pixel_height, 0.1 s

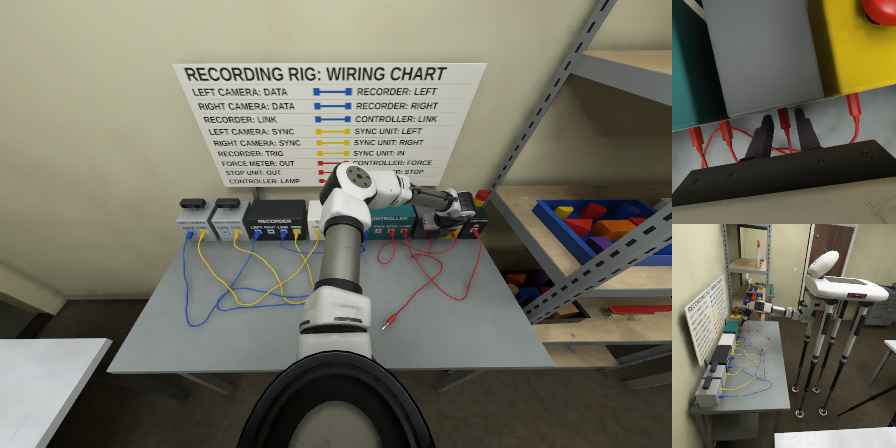R 339 606 551, 0 92 40, 100 -1 1, 30. Base. Head 0 46. Camera 673, 0 72 70, 100 0 0

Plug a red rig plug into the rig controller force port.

R428231071500501500500 B500500500 E501500
